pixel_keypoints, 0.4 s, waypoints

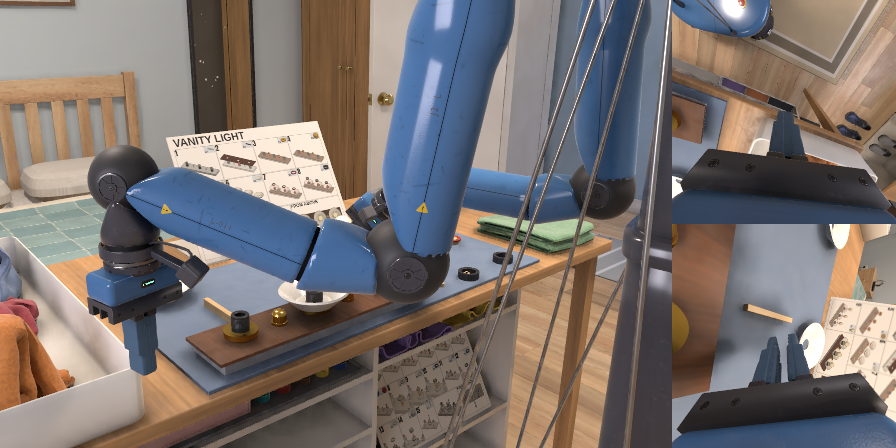R 6 49 1280, -68 59 43, -66 -75 0, 14. L -231 164 761, 0 95 30, -61 24 -75, 0. Base. Camera 1319, 0 -95 -31

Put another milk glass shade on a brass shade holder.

R528478563495535568486516570 L298563500 B500500500
